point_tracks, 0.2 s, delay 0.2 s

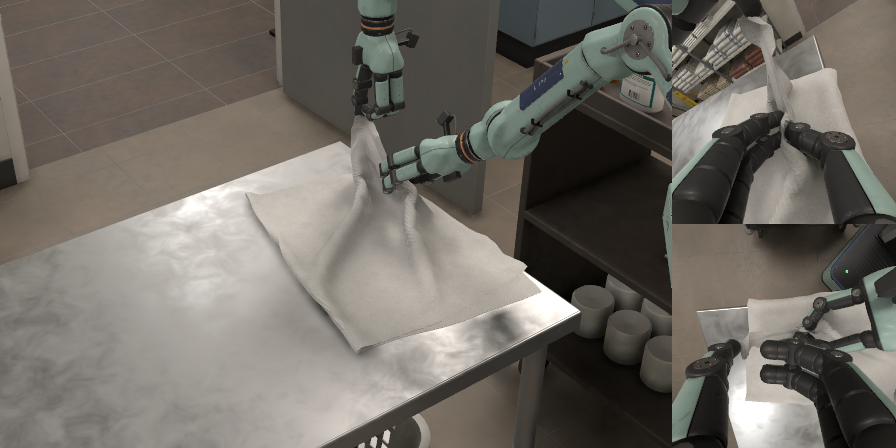R 79 -196 2089, 3 85 53, 46 46 -76, 33, tips 0 -71 183, 15 -16 152, -15 -16 151. L 108 -84 2111, -69 28 66, 71 10 70, 0, tips 0 6 177, 15 -7 179, -15 -5 179. Camera 1191, 0 -82 -57
0: (376.9, 58.5, 2.025)
1: (370.6, 112.5, 2.109)
2: (384.3, 123.5, 2.069)
3: (0.000, -0.071, 0.183)
4: (0.015, -0.016, 0.152)
5: (-0.015, -0.016, 0.151)
10: (440.4, 158.4, 2.032)
11: (395.8, 179.3, 2.118)
12: (388.7, 178.0, 2.104)
13: (0.000, 0.006, 0.177)
14: (0.015, -0.007, 0.179)
15: (-0.015, -0.005, 0.179)

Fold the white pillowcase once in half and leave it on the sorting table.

0: (375.7, 52.5, 2.025)
1: (365.6, 102.7, 2.120)
2: (384.3, 119.3, 2.067)
3: (0.000, -0.091, 0.177)
4: (0.015, -0.016, 0.151)
10: (441.4, 163.4, 2.031)
11: (397.3, 185.3, 2.118)
12: (390.1, 184.0, 2.104)
13: (0.000, -0.019, 0.163)
14: (0.015, 0.014, 0.168)
15: (-0.015, 0.015, 0.169)
